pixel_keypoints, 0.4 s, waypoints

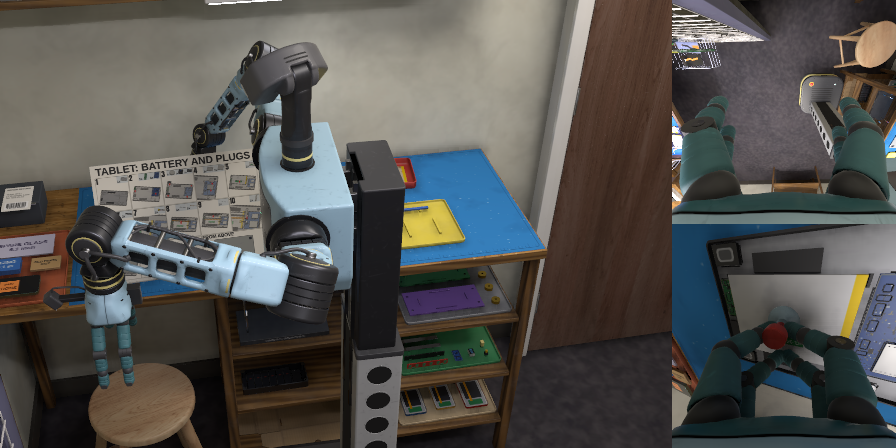R -426 -69 2386, -38 78 50, 91 21 35, 3, tips 19 -13 131, 19 7 128, -19 4 131, -19 -6 131. L -342 195 1325, 0 81 59, -16 -58 80, 112, tips 19 66 131, 19 -66 131, -19 -66 131, -19 66 131. Base. Camera 2227, 1 -81 -59

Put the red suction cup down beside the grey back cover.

R366413502349462501354463500t500525486i501471481m500464471r500536472 L272596500286641500282728500 B500500500
